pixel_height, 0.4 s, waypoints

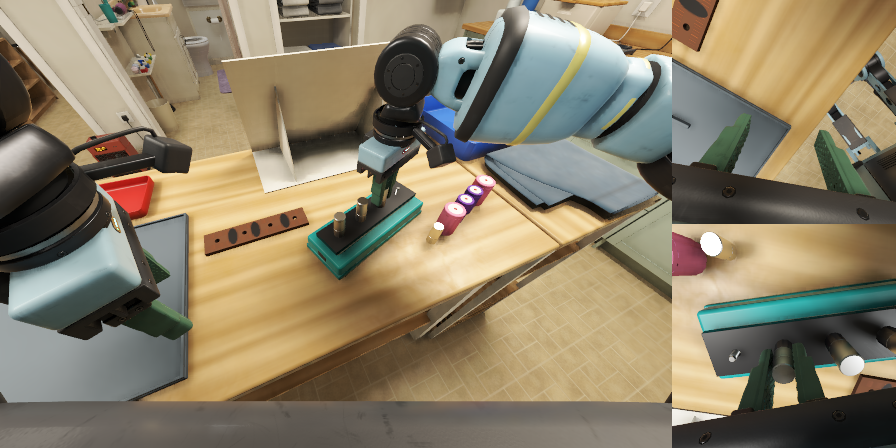R 87 296 315, 0 100 0, -69 0 -73, 19. L -184 237 90, 0 100 0, 66 0 -75, 66. Base. Head 0 51. Camera 382, 0 77 63, 100 0 0

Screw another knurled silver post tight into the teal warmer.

R381194086500599500496 L164298145
